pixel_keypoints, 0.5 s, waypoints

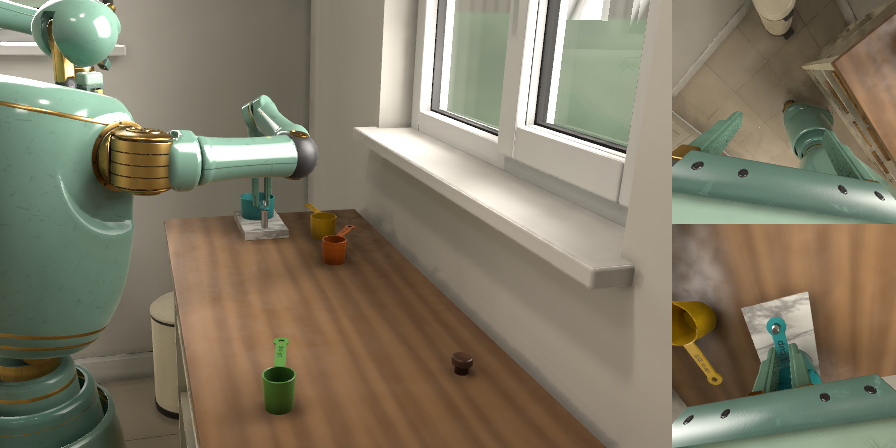R -179 -54 1686, -3 95 31, -96 6 -27, 15. L -606 -245 1690, -3 95 30, 80 20 -57, 110. Base. Camera 541, 3 -95 -30

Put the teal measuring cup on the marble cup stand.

R425394500431466500420467501 L245272500 B500500500
